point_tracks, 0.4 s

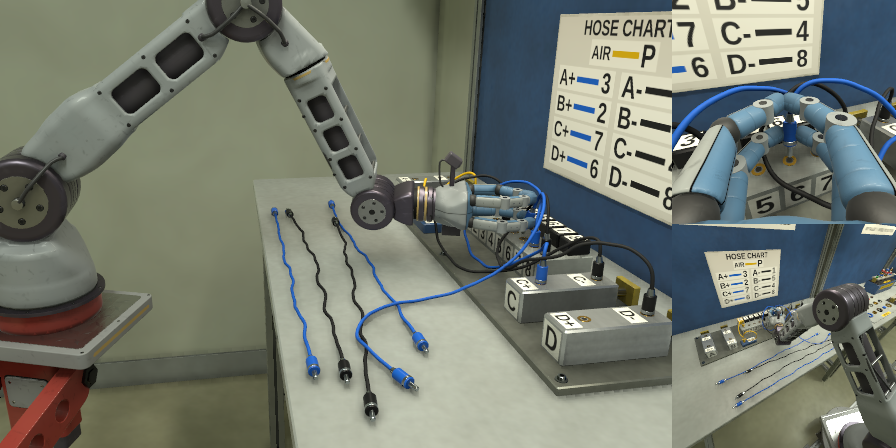R 313 -27 998, 99 4 -14, -14 33 -93, 0, tips 19 -5 147, 18 5 148, -18 18 146, -18 -7 147. Base. Camera 402, 0 -95 -32
0: (450.7, 204.0, 1.014)
1: (523.5, 205.1, 1.007)
2: (525.3, 208.9, 0.989)
3: (0.019, -0.005, 0.147)
4: (0.018, 0.005, 0.148)
5: (-0.018, 0.018, 0.146)
6: (-0.018, -0.007, 0.147)
base: (0.000, 0.000, 0.000)

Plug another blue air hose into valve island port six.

0: (450.7, 204.0, 1.014)
1: (523.5, 205.0, 1.007)
2: (525.3, 208.8, 0.989)
3: (0.019, 0.009, 0.140)
4: (0.018, -0.016, 0.136)
5: (-0.018, 0.000, 0.139)
6: (-0.018, 0.013, 0.137)
